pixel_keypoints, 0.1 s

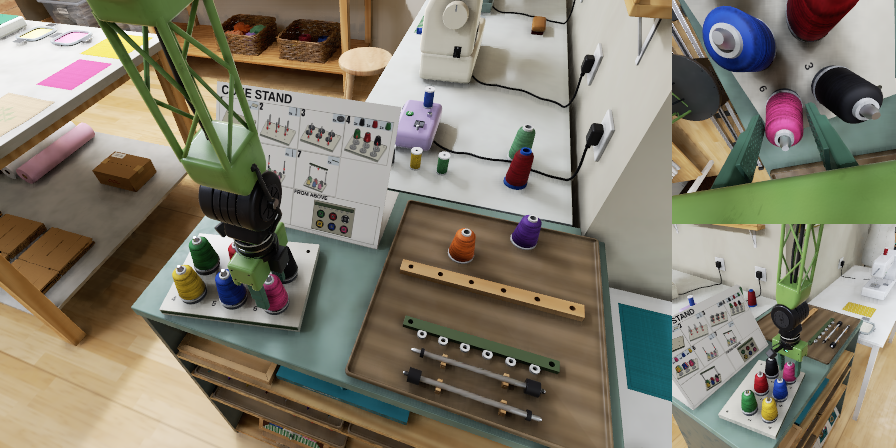R -120 125 741, 6 68 73, 35 -70 62, 54. Camera 683, -6 -68 -73

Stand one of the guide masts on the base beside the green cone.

R422535497
